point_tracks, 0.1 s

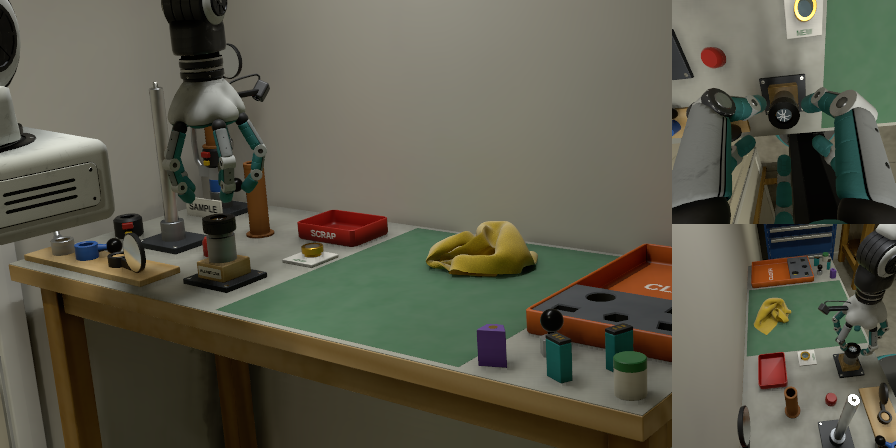R -168 -53 1552, 8 96 25, -19 27 -94, 72, tips 0 -44 147, 42 -14 146, 26 36 147, -26 36 147, -42 -14 147. Base. Camera 469, -8 -96 -25
0: (204.3, 98.9, 1.522)
1: (223.6, 177.2, 1.596)
2: (203.8, 192.8, 1.509)
3: (0.000, -0.044, 0.147)
4: (0.042, -0.014, 0.146)
5: (0.026, 0.036, 0.147)
6: (-0.026, 0.036, 0.147)
7: (-0.042, -0.014, 0.147)
base: (0.000, 0.000, 0.000)

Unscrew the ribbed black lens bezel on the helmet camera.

0: (204.7, 101.5, 1.523)
1: (223.5, 179.9, 1.596)
2: (204.6, 195.0, 1.511)
3: (0.000, -0.041, 0.147)
4: (0.040, -0.013, 0.146)
5: (0.024, 0.033, 0.147)
6: (-0.025, 0.034, 0.147)
7: (-0.040, -0.013, 0.147)
